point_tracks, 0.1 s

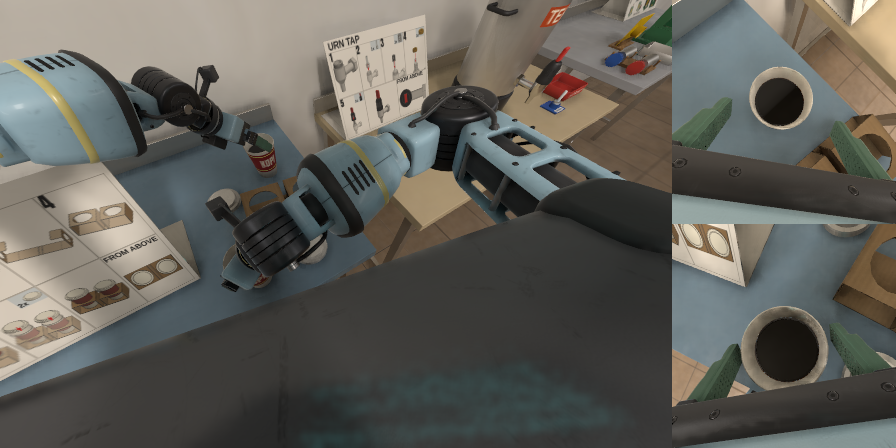R -181 72 449, -50 26 83, 40 -78 48, 97. L -224 -212 566, 23 -3 97, 91 35 -21, 110. Base. Head -19 59. Camera 522, 0 -52 -86
0: (257.2, 249.2, 0.349)
1: (226.3, 285.8, 0.421)
2: (260.9, 235.4, 0.477)
10: (209.4, 119.5, 0.449)
11: (268.3, 146.4, 0.553)
12: (225.4, 132.4, 0.579)
base: (0.000, 0.000, 0.000)
head: (-0.339, 1.028)

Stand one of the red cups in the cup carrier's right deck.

0: (255.4, 250.7, 0.364)
1: (225.7, 285.7, 0.435)
2: (259.3, 236.8, 0.491)
10: (209.4, 119.5, 0.449)
11: (268.3, 146.5, 0.553)
12: (225.4, 132.5, 0.580)
head: (-0.338, 1.028)
